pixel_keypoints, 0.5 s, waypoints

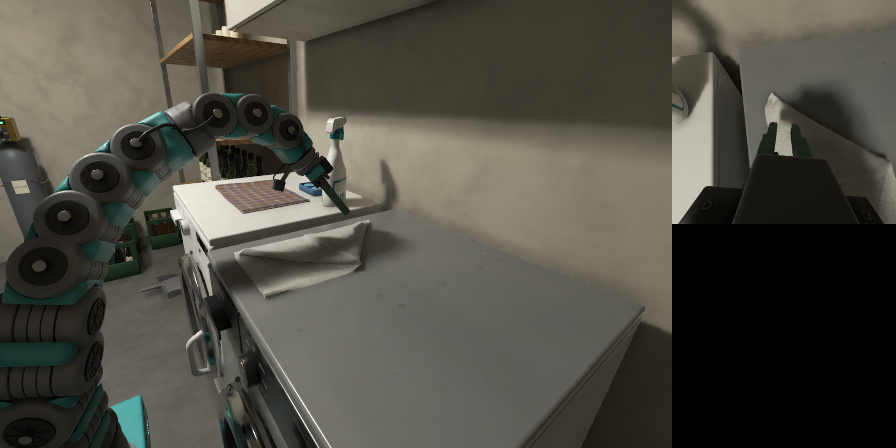R 17 -40 763, 57 67 48, 30 37 -88, 20. Camera 1155, 2 -93 -37

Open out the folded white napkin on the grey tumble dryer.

R424428399456490393455501375
